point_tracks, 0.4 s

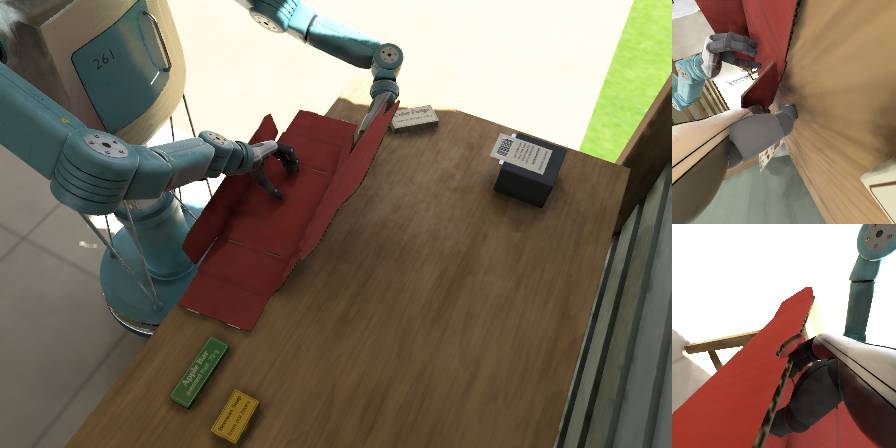R -113 -95 1164, 49 60 63, 33 -80 50, 60, tips 12 9 124, 21 83 125, 4 84 125. L 123 -143 1164, 51 86 -10, 83 -46 31, 48, tips 61 -84 78, 27 -143 96, 4 -150 106. Base. Camera 1689, 0 -58 -81
0: (250.6, 141.5, 1.088)
1: (276.1, 193.8, 1.144)
2: (290.0, 166.0, 1.184)
3: (0.012, 0.009, 0.124)
4: (0.021, 0.083, 0.125)
5: (0.004, 0.084, 0.125)
10: (363.3, 111.4, 1.175)
11: (403.7, 150.9, 1.174)
12: (379.0, 163.9, 1.153)
13: (0.061, -0.084, 0.078)
14: (0.027, -0.143, 0.096)
15: (0.004, -0.150, 0.106)
base: (0.000, 0.000, 0.000)

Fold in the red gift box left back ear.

0: (251.9, 143.7, 1.093)
1: (276.8, 195.9, 1.148)
2: (290.7, 168.9, 1.188)
3: (0.015, 0.011, 0.124)
4: (0.021, 0.084, 0.125)
10: (364.5, 111.4, 1.187)
11: (404.8, 150.3, 1.187)
12: (380.8, 163.2, 1.165)
13: (0.060, -0.084, 0.078)
14: (0.028, -0.144, 0.096)
